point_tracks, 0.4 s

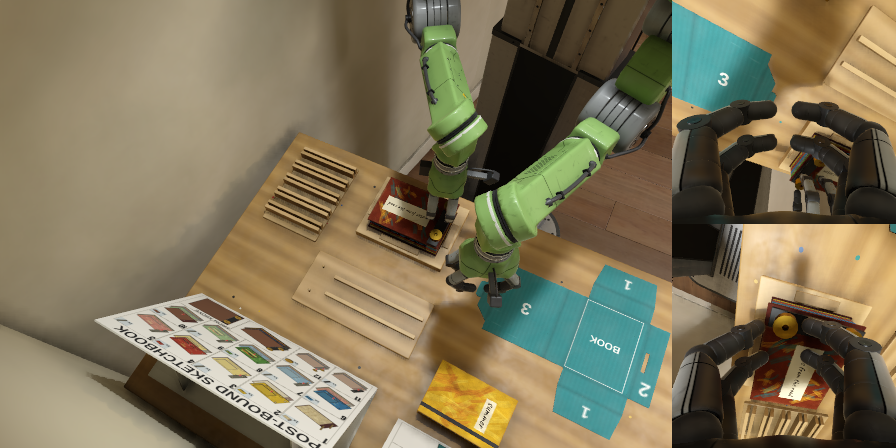R 219 -45 1059, 9 44 89, -22 88 -42, 35, tips 19 -26 147, 18 26 147, -18 25 147, -18 -25 147. L 258 102 931, 10 45 89, -99 -2 12, 12, tips 18 14 131, 18 -14 131, -18 -14 131, -18 14 131. Base. Camera 1014, -9 -45 -89
0: (447.4, 170.2, 0.952)
1: (443.1, 189.9, 1.070)
2: (439.4, 213.0, 1.047)
3: (0.019, -0.026, 0.147)
4: (0.018, 0.026, 0.147)
5: (-0.018, 0.025, 0.147)
6: (-0.018, -0.025, 0.147)
10: (488.7, 253.0, 0.825)
11: (468.4, 279.2, 0.933)
12: (486.5, 279.7, 0.930)
13: (0.018, 0.014, 0.131)
14: (0.018, -0.014, 0.131)
15: (-0.018, -0.014, 0.131)
16: (-0.018, 0.014, 0.131)
base: (0.000, 0.000, 0.000)

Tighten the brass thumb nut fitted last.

0: (448.6, 176.5, 0.946)
1: (435.1, 197.4, 1.064)
2: (450.2, 217.5, 1.041)
6: (-0.018, -0.025, 0.146)
10: (488.7, 253.0, 0.825)
11: (468.5, 279.3, 0.933)
12: (486.5, 279.8, 0.930)
14: (0.018, -0.015, 0.131)
